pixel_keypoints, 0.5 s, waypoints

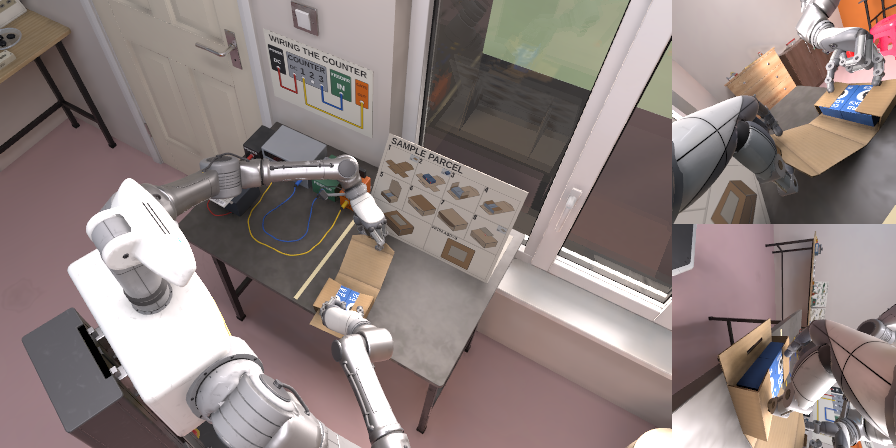R 19 232 1564, 17 -26 95, -98 -17 13, 49, tips 11 6 133, 16 96 135, 7 47 79, -11 44 69. L 102 56 1643, 15 75 65, -56 -47 68, 29, tips 15 -19 122, 17 -82 123, 6 -47 81, -11 -43 72. Base. Camera 1463, -4 -57 -82

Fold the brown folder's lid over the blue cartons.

R498653501517628502496621501t500500500i501500500m500500500r500500499 L528478467524524463533535466i499500500m500500500r500500500 B500500500
